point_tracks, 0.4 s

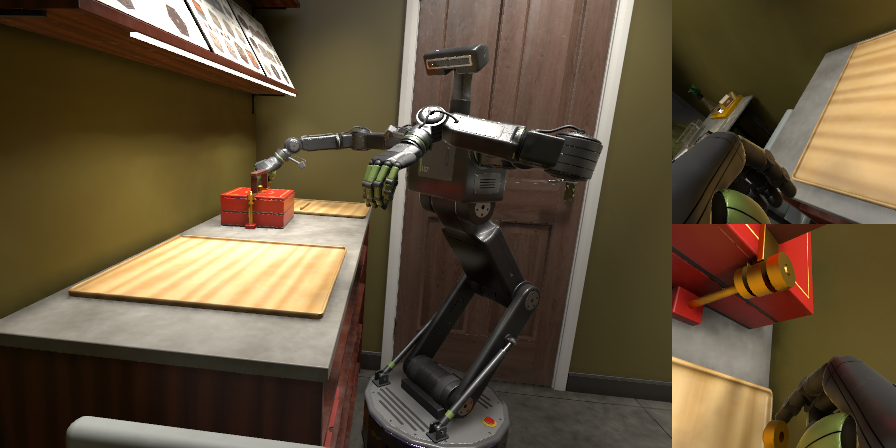R -317 -150 1767, -42 76 49, -63 14 -76, 11, tips 16 29 124, 16 66 125, 6 45 63, -10 42 56, -21 41 51. L 90 -47 915, -20 98 7, 73 10 68, 24, tips 15 -27 124, 21 -66 125, 4 -67 126, -12 -66 122, -27 -69 109. Base. Camera 1196, 4 -98 -22
0: (268.6, 162.8, 1.708)
1: (261.5, 186.6, 1.779)
2: (255.6, 187.1, 1.755)
3: (0.016, 0.029, 0.124)
4: (0.016, 0.066, 0.125)
5: (0.006, 0.045, 0.063)
6: (-0.010, 0.042, 0.056)
7: (-0.021, 0.041, 0.051)
10: (388.5, 145.7, 0.906)
11: (383.7, 202.4, 0.930)
12: (370.0, 199.7, 0.900)
13: (0.015, -0.027, 0.124)
14: (0.021, -0.066, 0.125)
15: (0.004, -0.067, 0.126)
16: (-0.012, -0.066, 0.122)
17: (-0.027, -0.069, 0.109)
base: (0.000, 0.000, 0.000)

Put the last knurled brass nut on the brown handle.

0: (276.1, 154.6, 1.681)
1: (267.8, 179.1, 1.748)
2: (264.0, 179.4, 1.733)
3: (0.016, 0.039, 0.121)
4: (0.016, 0.056, 0.123)
7: (-0.021, 0.042, 0.051)
10: (388.4, 145.7, 0.906)
11: (383.7, 202.4, 0.930)
12: (369.9, 199.7, 0.900)
15: (0.004, -0.066, 0.126)
16: (-0.012, -0.067, 0.122)
